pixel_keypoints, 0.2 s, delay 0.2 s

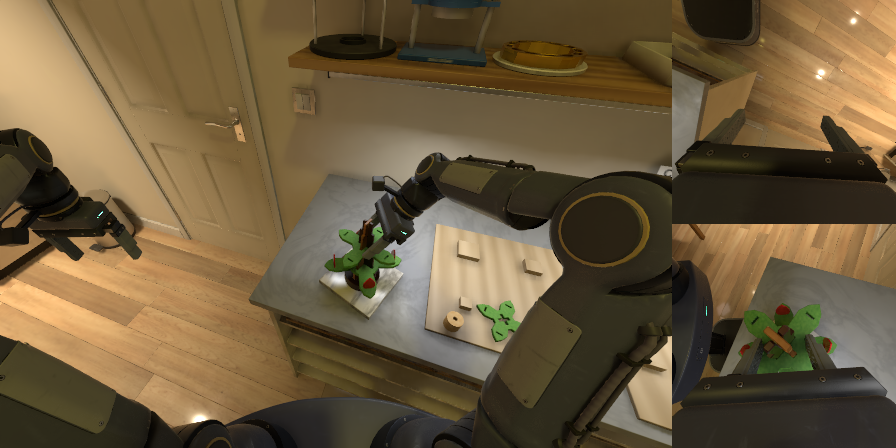R 72 45 625, -57 62 54, -9 -69 72, 61. L -474 60 535, 0 70 71, -100 2 -2, 110. Base. Camera 1496, 0 -70 -71

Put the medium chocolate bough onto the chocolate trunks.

R564479503532545507526511499 L227477500
